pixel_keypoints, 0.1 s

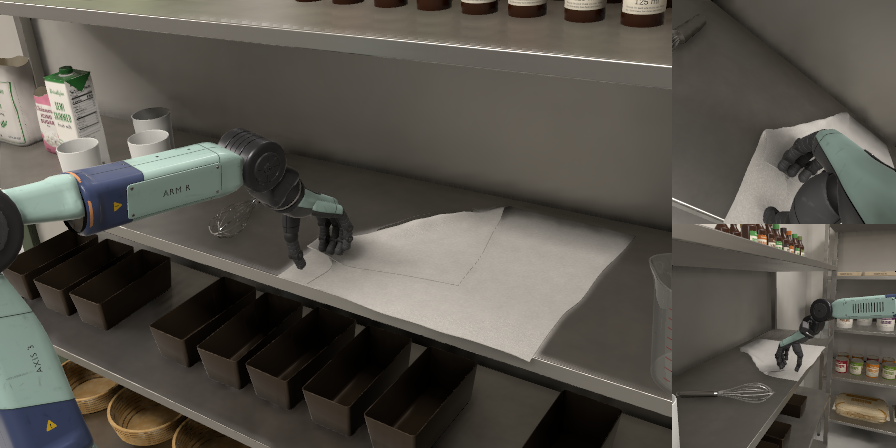R -37 46 1236, 8 88 47, 65 -40 64, 42, tips 15 19 124, 21 76 125, 4 77 125, -13 78 122, -28 80 109. Camera 640, -8 -88 -46

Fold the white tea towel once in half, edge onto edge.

R470450504464564503491537505t500498500i500500500m500500500r500500500l500500500
